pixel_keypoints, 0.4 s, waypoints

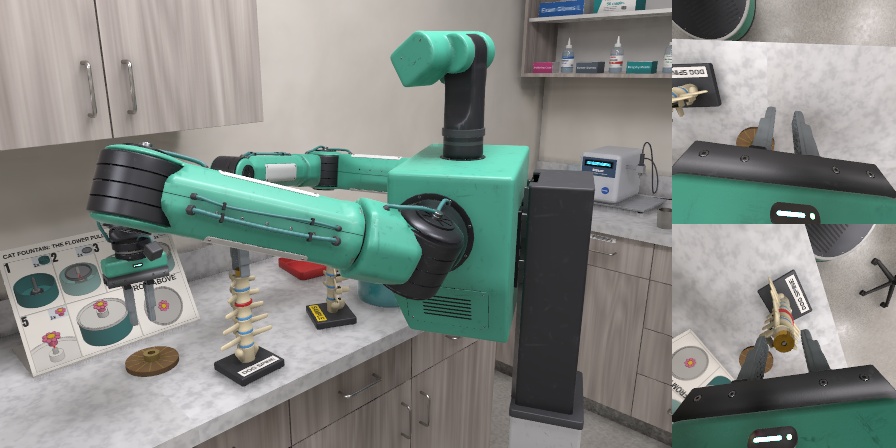R -206 95 1241, 4 96 29, 46 24 -86, 42. L -370 176 1095, 7 97 21, -84 17 -52, 22. Base. Camera 679, -3 -96 -28

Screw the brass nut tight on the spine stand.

R400463493 L298546500 B500500500
